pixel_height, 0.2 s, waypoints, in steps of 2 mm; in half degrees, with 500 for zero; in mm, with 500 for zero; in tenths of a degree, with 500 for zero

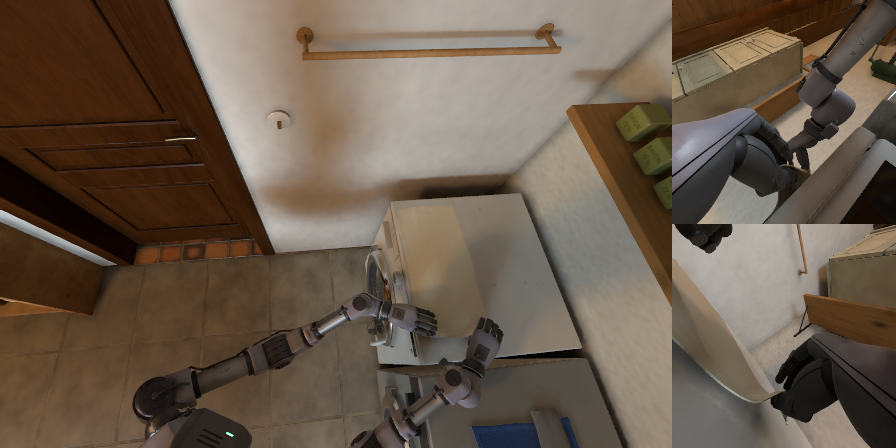R 528 1015 107, 57 59 56, 14 -75 65, 12, tips 16 33 124, 22 61 125, 5 59 124, -12 59 122, -31 60 110. L 349 1013 92, 91 35 -20, -28 91 29, 11, tips 15 -33 125, 21 -59 125, 5 -59 125, -12 -59 122, -31 -60 109. Base. Camera 1896, 4 91 42, 100 -4 0

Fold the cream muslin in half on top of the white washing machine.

R482325441500499501504t499498501i500501501m500503501r500503500l499503500 L429329441500500499502t500500499i500498500m500498500r500498500l499497500 B500500500
